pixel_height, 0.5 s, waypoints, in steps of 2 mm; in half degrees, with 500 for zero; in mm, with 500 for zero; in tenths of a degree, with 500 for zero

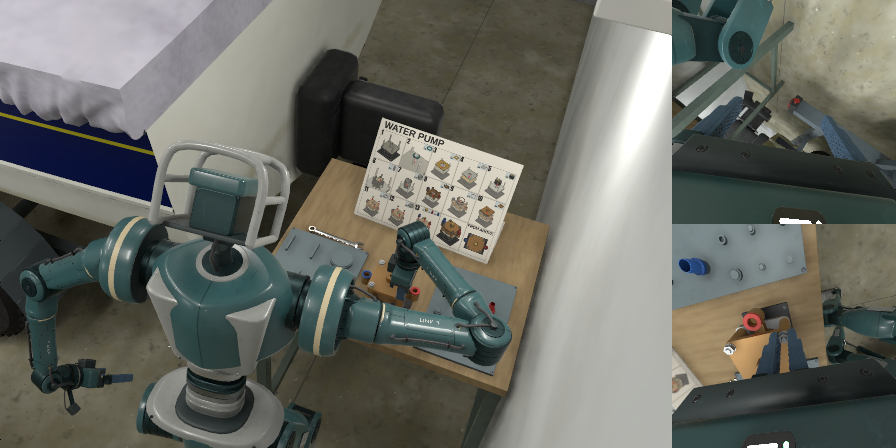R 245 1358 1065, 0 100 0, -38 0 -92, 12. L -521 1726 1025, 61 64 46, -79 46 41, 110. Base. Camera 2283, 4 72 69, 100 -6 0

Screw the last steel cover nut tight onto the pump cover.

R401291463500501500511 L114374278
